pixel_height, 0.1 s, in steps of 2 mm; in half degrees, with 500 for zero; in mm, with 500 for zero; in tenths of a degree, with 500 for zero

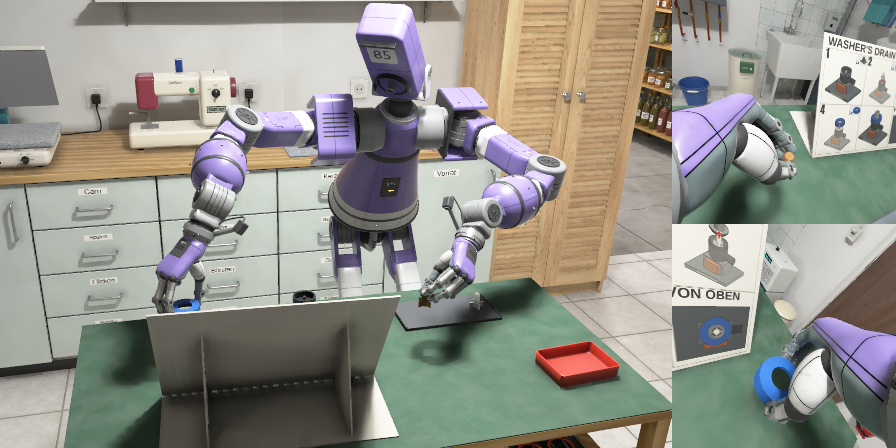R -293 692 1226, 0 100 0, -64 0 -77, 52, tips 16 13 124, 24 81 125, 6 79 125, -10 43 56. L 204 687 1298, -71 69 -14, -20 0 98, 9, tips 14 -33 125, 24 -55 126, 7 -58 125, -10 -41 61. Base. Camera 1650, 1 38 92, 100 -2 0

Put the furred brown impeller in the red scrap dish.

R183306479500500500485t501513499i500494499m500494498r500500500 L453295481500491500491t501494498i499504499m500502499r500500499
